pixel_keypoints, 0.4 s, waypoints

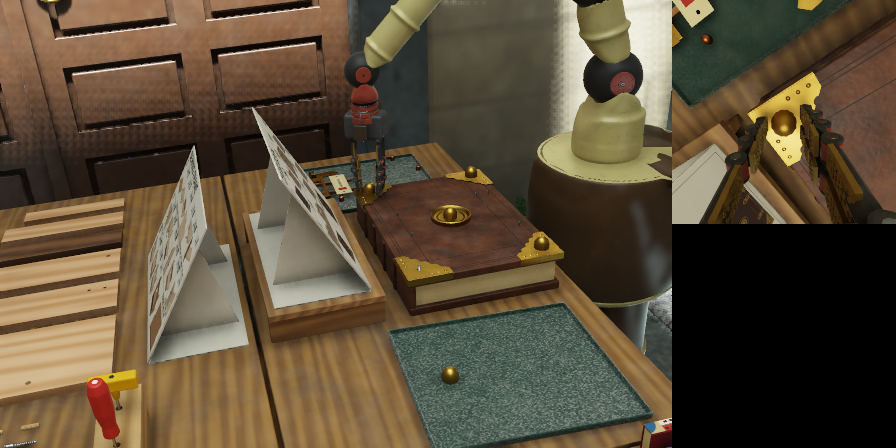R 80 -99 1792, 8 88 46, 95 8 -31, 38. Base. Camera 1720, -7 -88 -46

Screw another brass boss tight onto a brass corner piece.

R529368500522442488542433513 B500500500
